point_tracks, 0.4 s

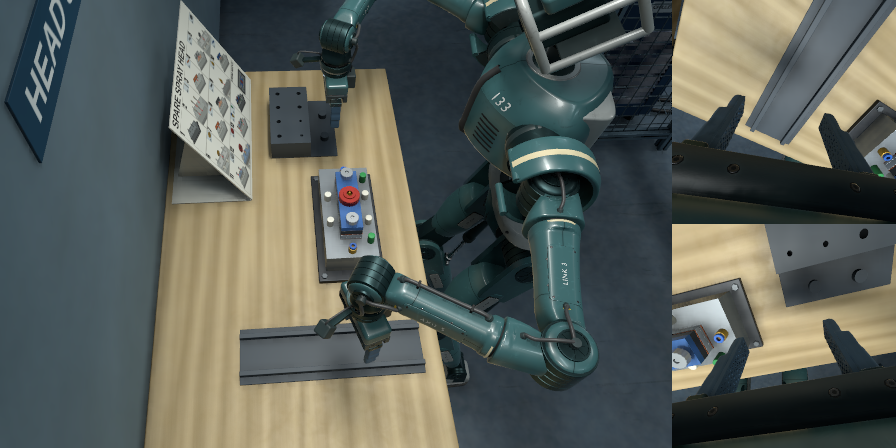R -7 -270 1399, -5 56 83, -9 -83 56, 80. L 43 203 1083, -5 56 83, -38 -78 50, 80. Base. Camera 1179, 5 -56 -83
0: (334.4, 68.4, 1.300)
1: (333.8, 123.6, 1.371)
2: (330.2, 93.1, 1.427)
10: (365.0, 304.9, 0.983)
11: (348.1, 310.9, 1.108)
12: (370.0, 358.8, 1.058)
base: (0.000, 0.000, 0.000)

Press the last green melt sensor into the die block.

done
